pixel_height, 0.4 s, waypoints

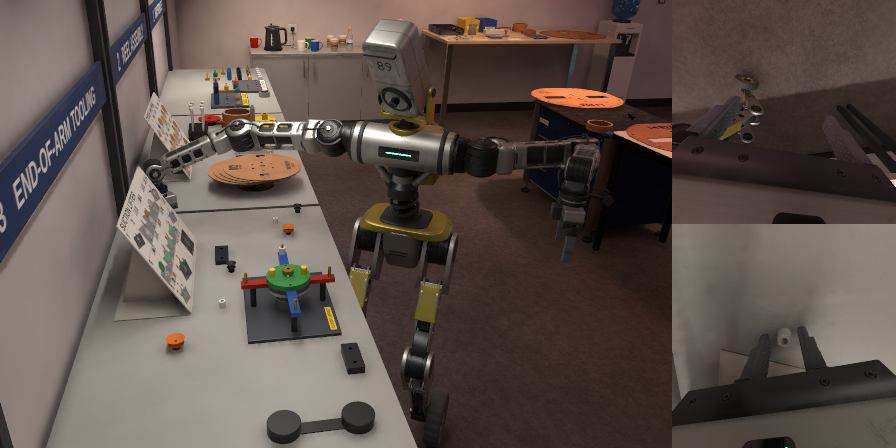R -547 857 1707, 0 100 0, 76 0 65, 36. L 599 690 1334, 0 100 0, -21 0 -98, 110. Base. Camera 877, 1 43 90, 100 -2 0

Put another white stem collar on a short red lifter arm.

R160231016500500500500 L562245187
